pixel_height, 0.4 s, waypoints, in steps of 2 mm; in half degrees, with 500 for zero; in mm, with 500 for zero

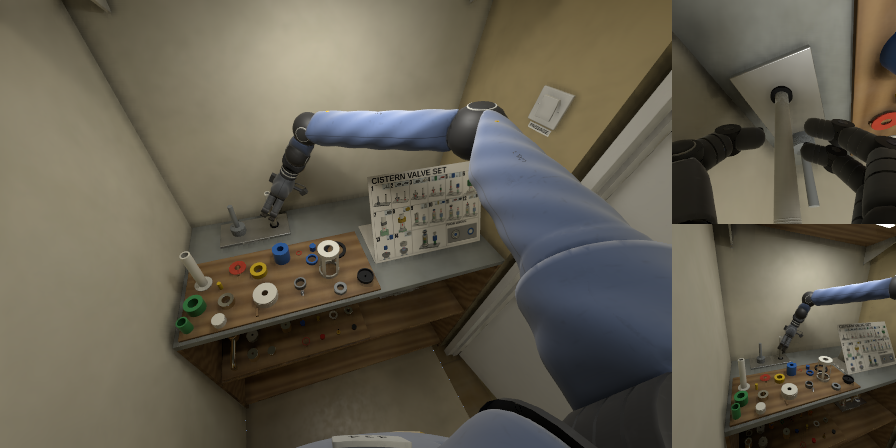R -243 631 717, -47 88 0, -13 -7 -99, 40, tips 0 -32 158, 15 31 160, -15 30 160. Camera 1545, 0 70 71, 100 0 0

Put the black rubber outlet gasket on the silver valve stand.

R298210476510452480501t500500500i500500500m500500500
